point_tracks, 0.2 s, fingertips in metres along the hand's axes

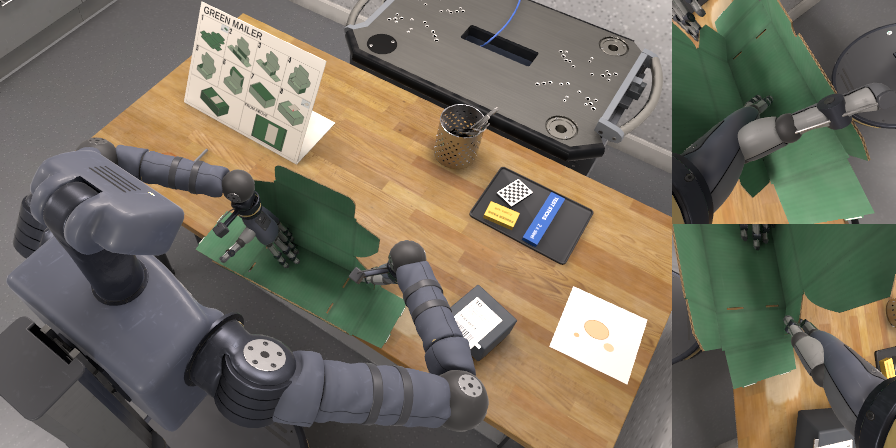R 123 182 1374, 11 84 53, -24 -50 83, 30, tips 55 104 74, 25 143 97, 4 154 102, -18 145 98, -40 123 85. L -209 51 1504, -38 35 85, -84 -52 -16, 96, tips 122 -2 32, 26 -143 97, 5 -162 91, -18 -149 93, -38 -123 85. Base. Camera 2063, 0 -55 -83
0: (385.2, 260.7, 1.310)
1: (392.3, 309.7, 1.354)
2: (385.5, 296.5, 1.395)
3 thumb: (0.055, 0.104, 0.074)
4 index: (0.025, 0.143, 0.097)
5 middle: (0.004, 0.154, 0.102)
6 ring: (-0.018, 0.145, 0.098)
7 little: (-0.040, 0.123, 0.085)
10: (265.0, 227.0, 1.402)
11: (231.3, 231.5, 1.495)
12: (271.3, 255.6, 1.514)
13 thumb: (0.122, -0.002, 0.032)
14 index: (0.026, -0.143, 0.097)
15 middle: (0.005, -0.162, 0.091)
16 ring: (-0.018, -0.149, 0.093)
17 little: (-0.038, -0.123, 0.085)
base: (0.000, 0.000, 0.000)

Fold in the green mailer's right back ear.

0: (373.4, 265.9, 1.309)
1: (380.1, 315.4, 1.351)
2: (374.1, 302.0, 1.393)
4 index: (0.027, 0.143, 0.097)
5 middle: (0.004, 0.153, 0.102)
10: (265.9, 230.0, 1.409)
11: (230.5, 232.4, 1.498)
12: (269.2, 257.9, 1.521)
13 thumb: (0.122, 0.000, 0.031)
14 index: (0.025, -0.148, 0.092)
15 middle: (0.011, -0.152, 0.104)
16 ring: (-0.018, -0.149, 0.094)
17 little: (-0.038, -0.122, 0.086)
